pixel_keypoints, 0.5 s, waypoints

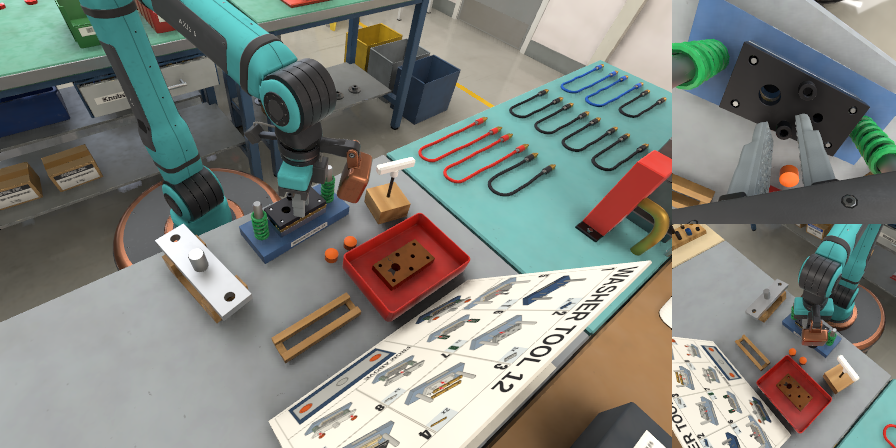R -65 -36 669, -6 64 77, 18 -75 63, 21. Camera 575, 6 -63 -77

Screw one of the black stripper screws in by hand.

R464397500462480503467461497
